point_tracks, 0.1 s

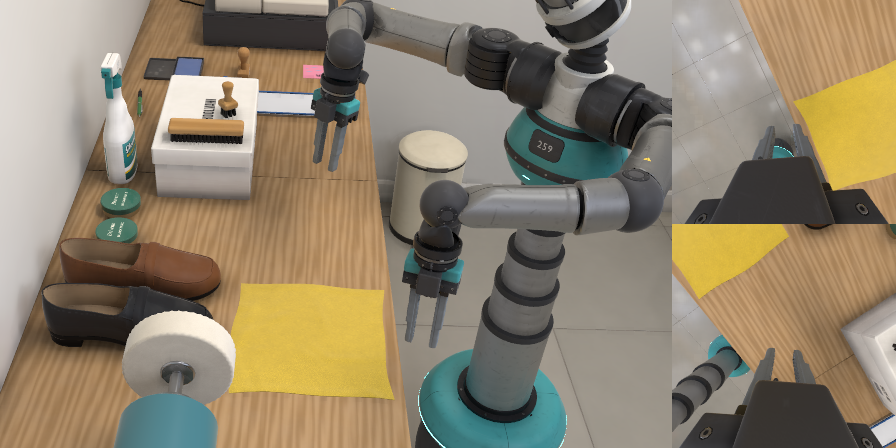R -20 -121 1555, -16 82 56, -79 -45 43, 26. L 132 171 1249, -9 87 49, -95 -22 22, 26. Camera 999, 7 -79 -60
0: (334.7, 103.0, 1.488)
1: (334.0, 164.5, 1.545)
2: (315.1, 154.6, 1.565)
10: (432.3, 268.9, 1.191)
11: (406.5, 331.3, 1.254)
12: (435.6, 338.6, 1.244)

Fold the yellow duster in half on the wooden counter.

0: (346.3, 124.1, 1.466)
1: (347.4, 185.2, 1.525)
2: (326.4, 176.3, 1.541)
10: (421.4, 274.9, 1.200)
11: (396.1, 338.3, 1.259)
12: (425.4, 344.4, 1.252)
